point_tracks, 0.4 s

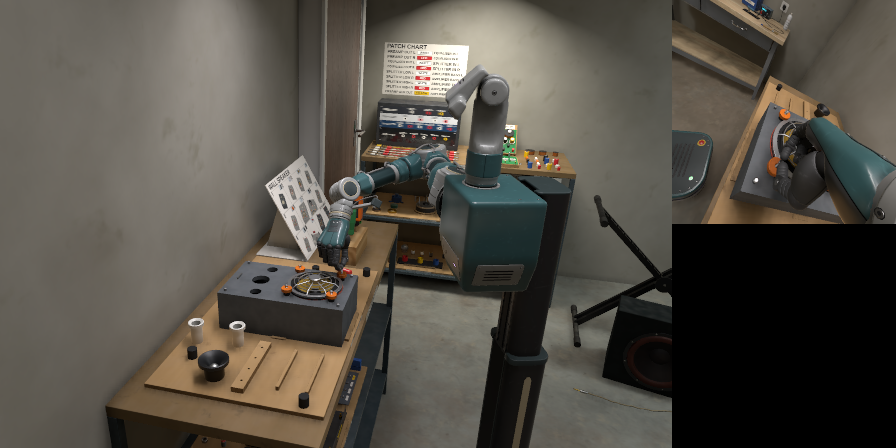R 13 126 1511, 8 95 29, -40 30 -87, 0, tips 18 34 107, 19 53 109, 6 43 70, -10 41 63, -21 39 57. Base. Camera 836, 2 -93 -37
0: (336.1, 227.1, 1.476)
1: (341.0, 267.1, 1.520)
2: (338.2, 269.8, 1.502)
3: (0.018, 0.034, 0.107)
4: (0.019, 0.053, 0.109)
5: (0.006, 0.043, 0.070)
6: (-0.010, 0.041, 0.063)
7: (-0.021, 0.039, 0.057)
base: (0.000, 0.000, 0.000)

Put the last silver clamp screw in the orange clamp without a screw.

0: (336.2, 231.1, 1.480)
1: (341.1, 270.8, 1.524)
2: (338.3, 273.5, 1.506)
3: (0.018, 0.037, 0.106)
4: (0.020, 0.051, 0.107)
6: (-0.010, 0.041, 0.062)
